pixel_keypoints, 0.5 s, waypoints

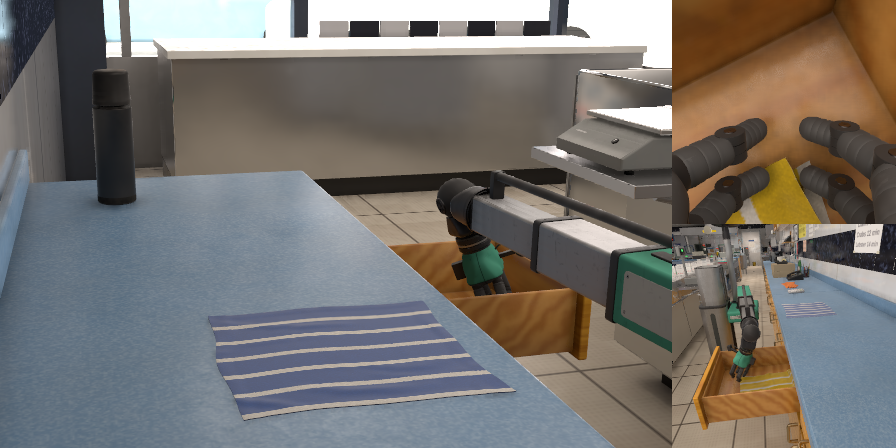R 308 179 1663, 37 91 18, -19 26 -95, 20, tips 18 -18 147, 18 18 146, -18 18 146, -18 -18 146. Camera 1184, 1 -96 -26

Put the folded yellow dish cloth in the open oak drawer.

R644558498666644492666650504t500523491i500469486m500468486r500533486
